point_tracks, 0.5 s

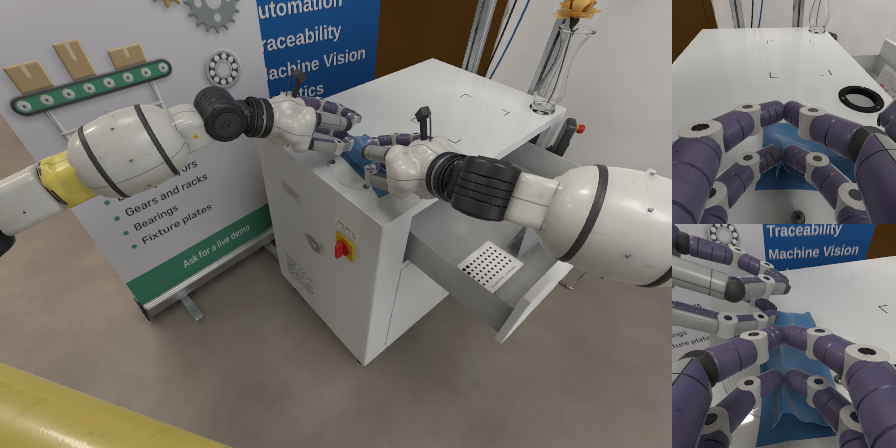R 107 -164 834, -36 -33 87, 92 -28 28, 0, tips 29 -10 235, 29 9 236, -29 12 236, -29 -13 236. L 30 -251 914, 78 -9 62, 54 60 -59, 0, tips 29 9 235, 29 -10 236, -29 -13 236, -29 11 236. Camera 1401, 0 -70 -71
0: (407.6, 162.5, 0.729)
1: (376.4, 154.5, 0.831)
2: (383.9, 152.6, 0.837)
3: (0.029, -0.010, 0.235)
4: (0.029, 0.009, 0.236)
5: (-0.029, 0.012, 0.236)
6: (-0.029, -0.013, 0.236)
10: (308.4, 122.4, 0.840)
11: (348.7, 128.0, 0.909)
12: (344.3, 124.6, 0.920)
13: (0.029, 0.009, 0.235)
14: (0.029, -0.010, 0.236)
15: (-0.029, -0.013, 0.236)
16: (-0.029, 0.011, 0.236)

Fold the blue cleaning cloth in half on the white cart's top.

0: (400.3, 174.0, 0.734)
1: (371.7, 165.0, 0.838)
2: (379.5, 163.1, 0.844)
3: (0.029, 0.005, 0.228)
4: (0.029, -0.014, 0.225)
5: (-0.029, -0.012, 0.225)
6: (-0.029, 0.011, 0.224)
10: (304.0, 136.0, 0.852)
11: (345.4, 139.8, 0.916)
12: (341.4, 136.3, 0.928)
13: (0.029, -0.007, 0.228)
14: (0.029, 0.015, 0.224)
15: (-0.029, 0.011, 0.224)
16: (-0.029, -0.013, 0.224)
